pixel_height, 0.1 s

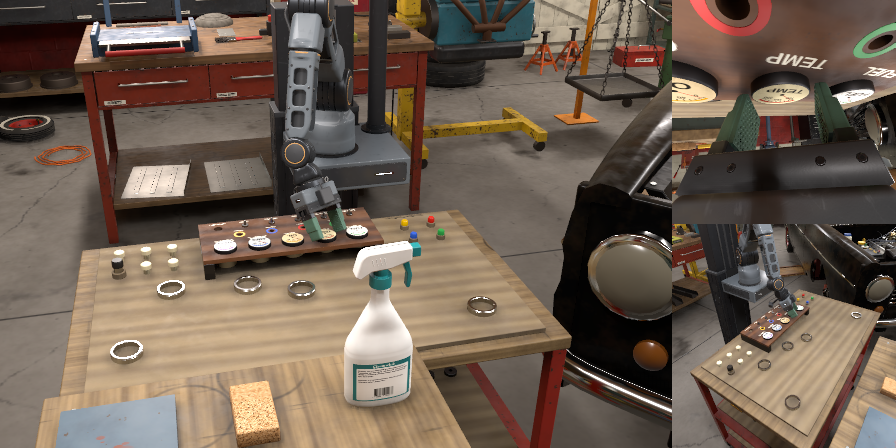R -22 760 1473, 35 84 -40, 74 1 67, 59. Base. Camera 845, 0 45 89, 100 0 0

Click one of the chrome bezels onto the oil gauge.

R327226093500500500500 B500500500
